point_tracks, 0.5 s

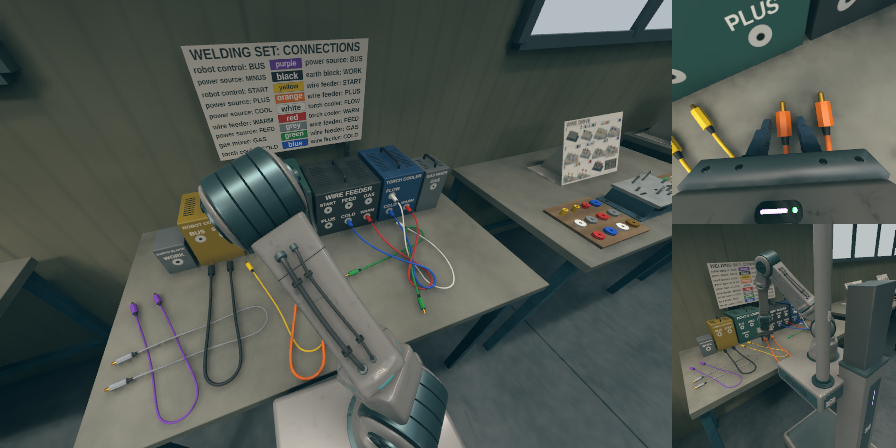R -122 132 837, -1 30 95, 100 0 0, 35. Base. Camera 680, 0 -74 -67
0: (293.9, 255.1, 0.723)
1: (291.3, 261.4, 0.837)
2: (307.4, 261.4, 0.837)
base: (0.000, 0.000, 0.000)

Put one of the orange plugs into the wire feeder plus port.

0: (294.4, 255.2, 0.723)
1: (296.6, 261.4, 0.837)
2: (302.6, 261.4, 0.837)
